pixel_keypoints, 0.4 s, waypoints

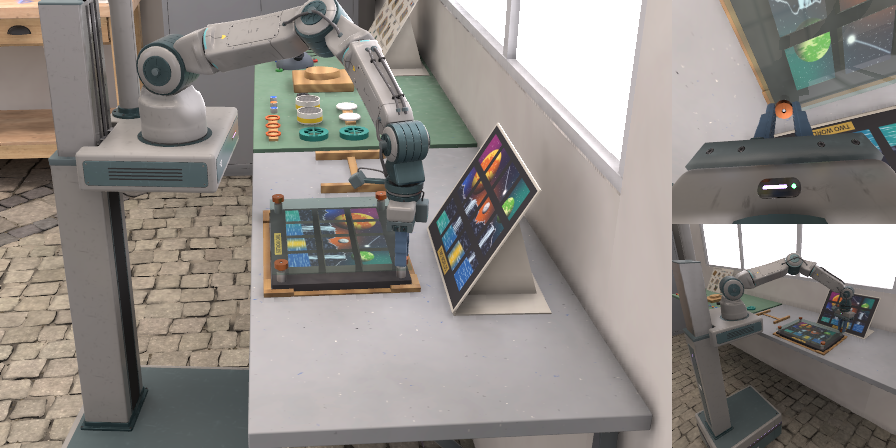R 122 59 1711, 0 91 41, 18 -40 90, 23. Base. Camera 822, 0 -91 -41

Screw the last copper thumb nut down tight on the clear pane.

R566458501557551506572543495 B500500500
